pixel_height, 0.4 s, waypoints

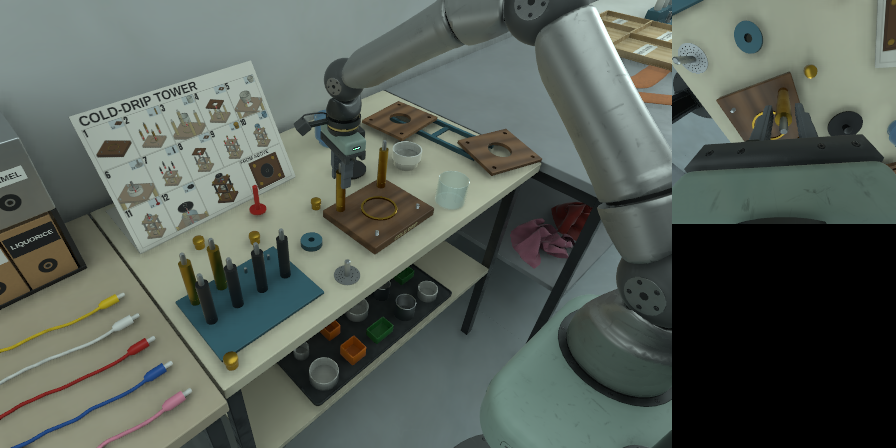R 15 578 807, -1 100 1, -47 -1 88, 31. Base. Camera 690, 0 66 75, 100 -1 0

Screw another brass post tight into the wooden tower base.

R340176113501404499500 B500500500
